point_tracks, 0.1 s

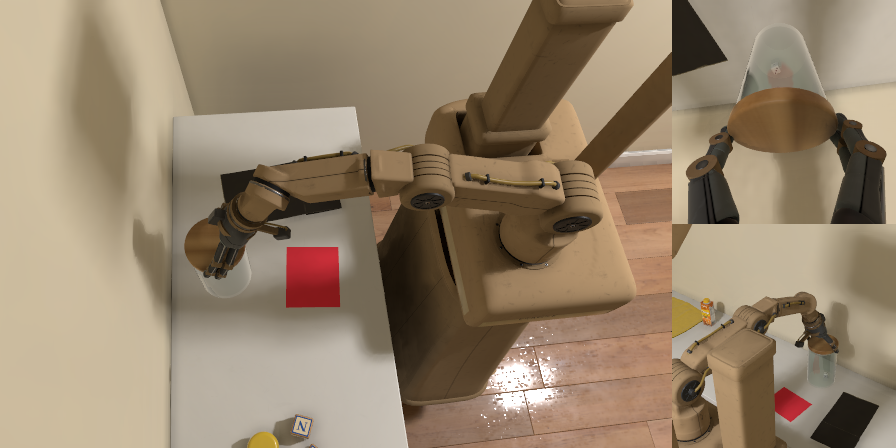R -206 34 929, -51 38 77, 2 90 -43, 96, tips 0 -57 123, 10 54 123, -10 54 124. Camera 1835, 6 -41 -91
0: (241.8, 216.1, 0.836)
1: (218.2, 212.9, 0.954)
2: (213.0, 274.6, 0.904)
3: (0.000, -0.057, 0.123)
4: (0.010, 0.054, 0.123)
5: (-0.010, 0.054, 0.124)

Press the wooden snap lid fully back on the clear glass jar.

0: (241.7, 216.2, 0.835)
1: (218.1, 212.7, 0.953)
2: (212.8, 275.0, 0.903)
3: (0.000, -0.058, 0.123)
4: (0.010, 0.055, 0.123)
5: (-0.010, 0.055, 0.124)
